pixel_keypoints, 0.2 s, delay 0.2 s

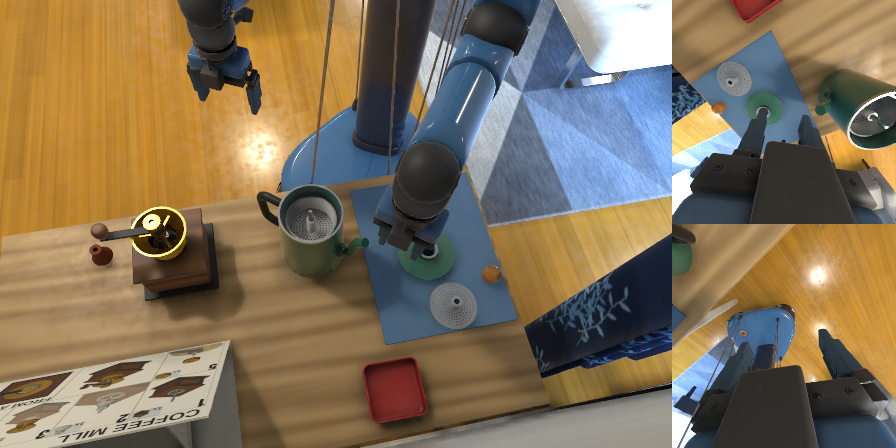R -201 -238 952, -3 42 91, -96 -26 10, 94. L 105 30 812, -3 41 91, -89 -43 17, 46. Base. Camera 1739, 2 -42 -91

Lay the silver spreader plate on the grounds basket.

R382243500 L620537558584567547621584553 B500500500
